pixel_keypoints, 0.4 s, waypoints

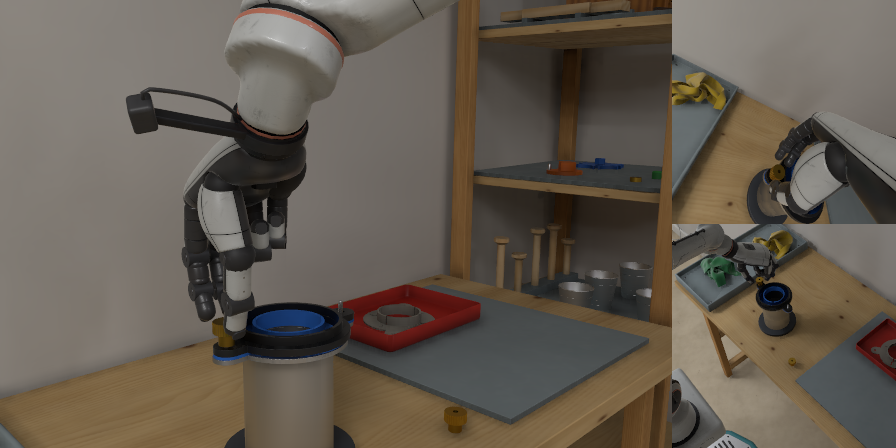R -111 85 679, 0 98 22, -43 -20 88, 35, tips 21 38 176, 34 94 178, 9 94 178, -14 58 88, -30 55 80. Base. Camera 404, 0 -98 -18

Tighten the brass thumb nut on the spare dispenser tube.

R390447502408631514374615488t500500500i500500500m500501500r500500504l501500504 B500500500
